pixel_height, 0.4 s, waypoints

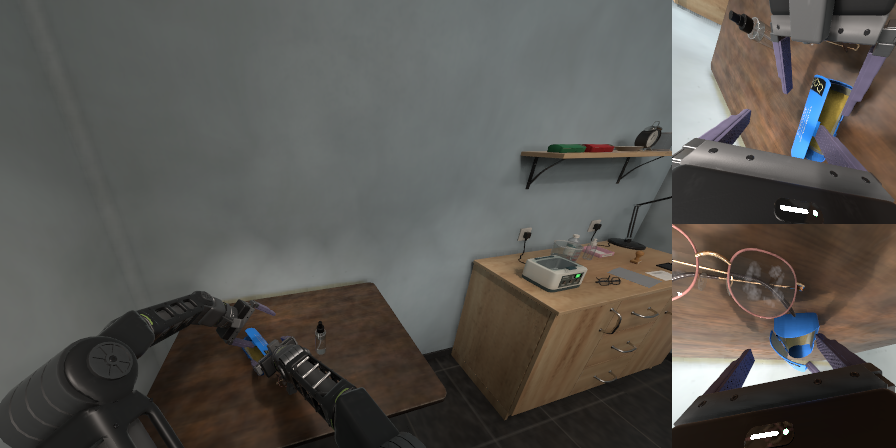R -230 694 574, -48 61 63, -72 15 -68, 106. L -266 632 616, 44 77 46, -53 64 -55, 110. Camera 740, 0 35 94, 100 0 0

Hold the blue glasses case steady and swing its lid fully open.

R269351045500500500499 L268318123501500501500
